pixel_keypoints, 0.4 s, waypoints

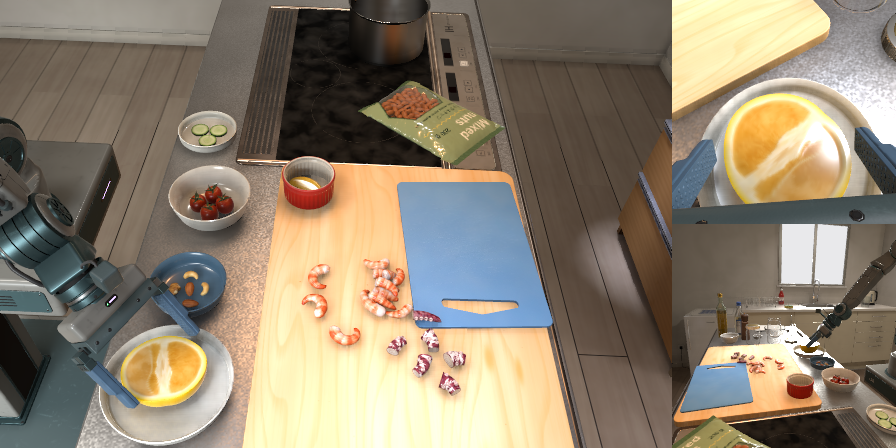R -226 177 810, 56 76 34, -49 63 -61, 110. Camera 1637, 3 -68 -73

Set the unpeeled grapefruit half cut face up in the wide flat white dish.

R235554460336606464266722460
